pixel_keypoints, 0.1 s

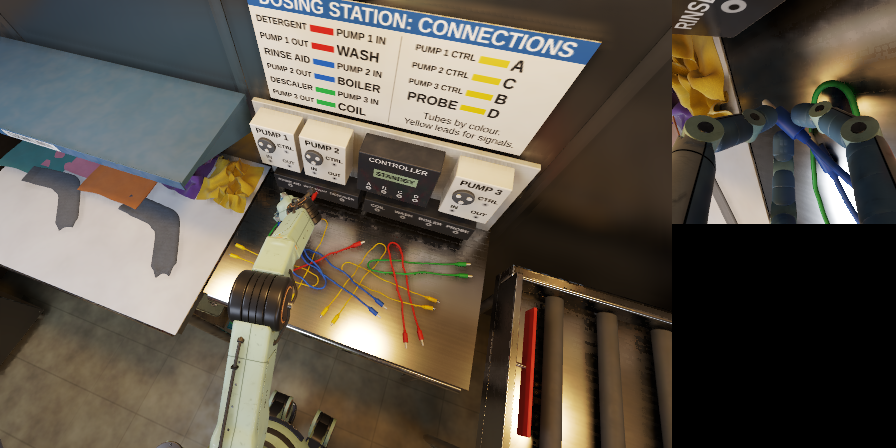R -186 -57 1122, -39 -10 91, 20 96 20, 14, tips 0 -15 146, 14 7 147, -13 7 146. Base. Camera 1909, -2 -48 -88

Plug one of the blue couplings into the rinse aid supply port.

R456478500446470501448480499i498500499m502499499 B500500500
